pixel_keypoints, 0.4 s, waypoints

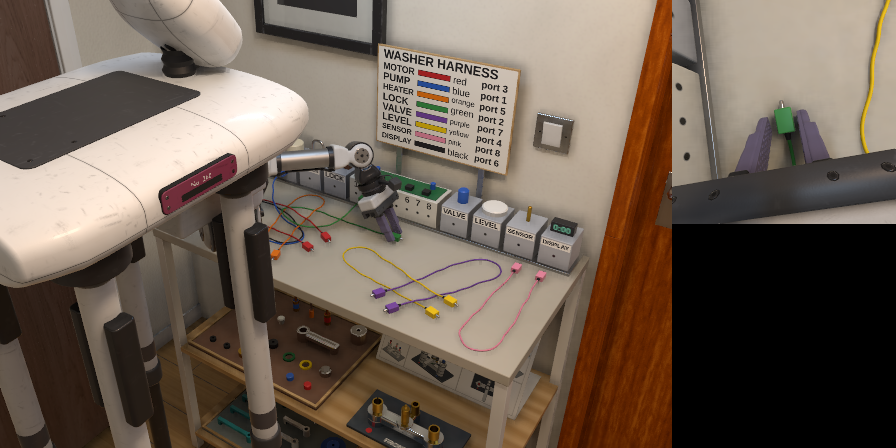R 147 24 1773, 41 88 25, -53 45 -72, 30. Base. Camera 965, -1 -85 -52

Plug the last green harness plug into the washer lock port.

R538450500557510494554515506 B500500500
